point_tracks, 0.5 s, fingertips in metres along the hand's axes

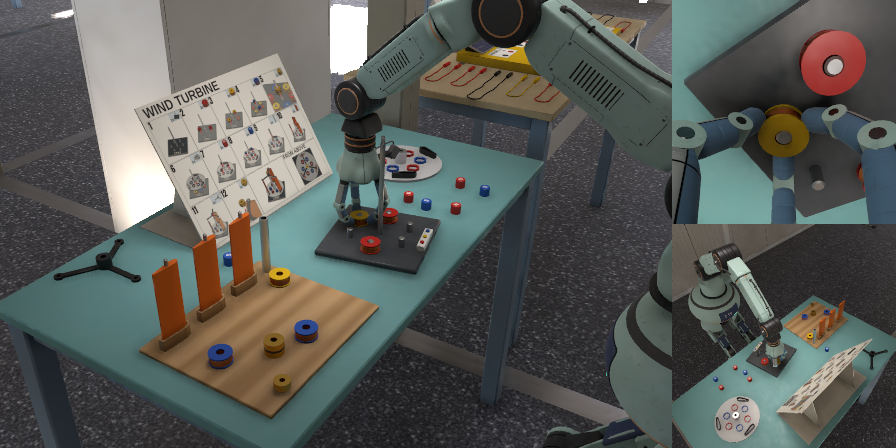R 47 -17 1386, 1 86 50, 16 49 -85, 31, tips 0 -24 146, 21 12 146, -20 11 146. Base. Camera 713, 0 -86 -50
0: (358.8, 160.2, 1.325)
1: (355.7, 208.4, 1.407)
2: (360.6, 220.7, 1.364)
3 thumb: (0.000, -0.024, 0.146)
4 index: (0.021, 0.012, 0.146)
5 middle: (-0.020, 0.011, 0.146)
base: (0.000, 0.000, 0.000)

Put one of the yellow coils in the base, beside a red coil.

0: (358.7, 160.6, 1.326)
1: (355.0, 207.1, 1.414)
2: (361.4, 223.0, 1.358)
3 thumb: (0.000, -0.032, 0.147)
4 index: (0.027, 0.015, 0.146)
5 middle: (-0.028, 0.016, 0.147)
